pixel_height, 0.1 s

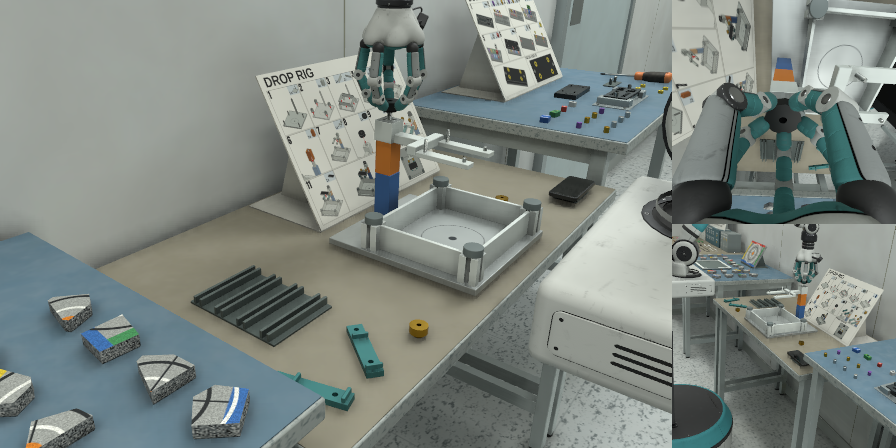R 93 234 1005, 0 100 0, 2 0 -100, 32, tips 0 -26 146, 22 -8 146, 13 19 146, -14 19 146, -23 -8 146. Base. Camera 471, 0 42 91, 100 0 0

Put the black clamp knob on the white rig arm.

R390101233500500500485t499517491i477509486m487479486r514478485l520508489 B500500500
